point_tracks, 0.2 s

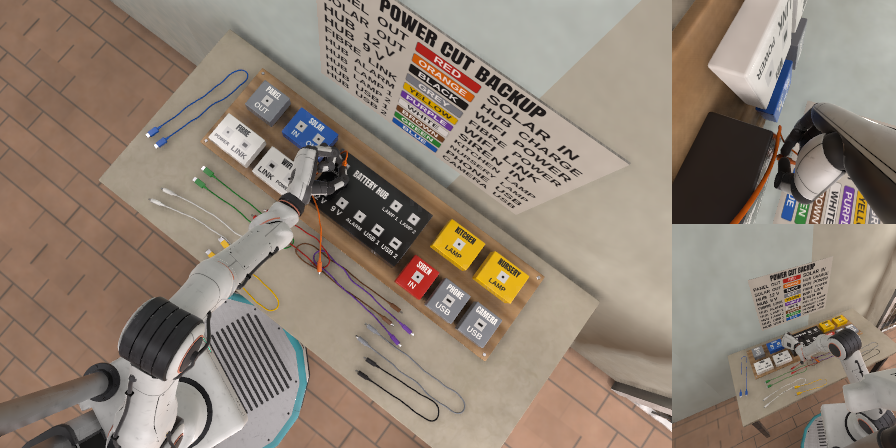R 25 -158 1221, 87 -22 45, -30 -95 12, 0, tips 21 53 155, 26 77 158, 9 64 89, -14 61 79, -31 59 72. Base. Camera 1277, 0 -15 -99
0: (303.2, 170.5, 1.168)
1: (345.6, 166.3, 1.220)
2: (343.3, 159.2, 1.223)
3: (0.021, 0.053, 0.155)
4: (0.026, 0.077, 0.158)
5: (0.009, 0.064, 0.089)
6: (-0.014, 0.061, 0.079)
7: (-0.031, 0.059, 0.072)
base: (0.000, 0.000, 0.000)

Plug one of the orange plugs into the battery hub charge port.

0: (303.4, 171.3, 1.173)
1: (345.6, 167.2, 1.226)
2: (343.3, 160.0, 1.228)
3: (0.027, 0.070, 0.146)
4: (0.030, 0.061, 0.148)
5: (0.009, 0.065, 0.089)
7: (-0.031, 0.059, 0.073)
